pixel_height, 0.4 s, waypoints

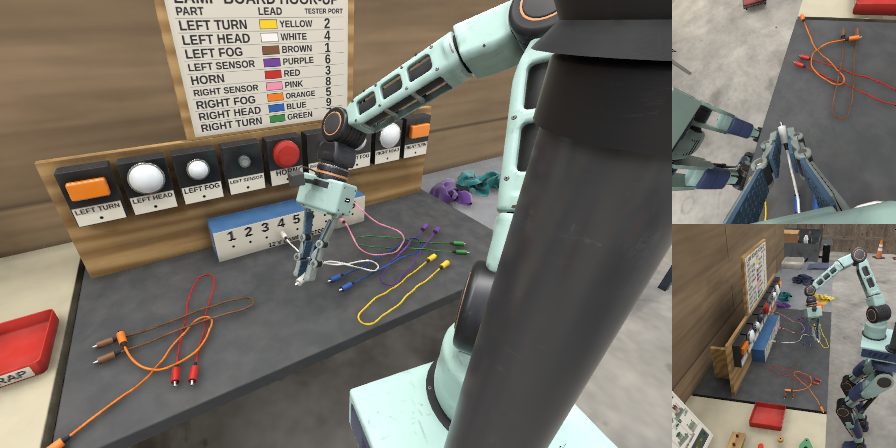R -63 421 528, -28 87 -41, -83 0 56, 13. Base. Camera 558, -1 52 86, 100 1 0

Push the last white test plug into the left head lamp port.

R272256152500554501487 B499500500
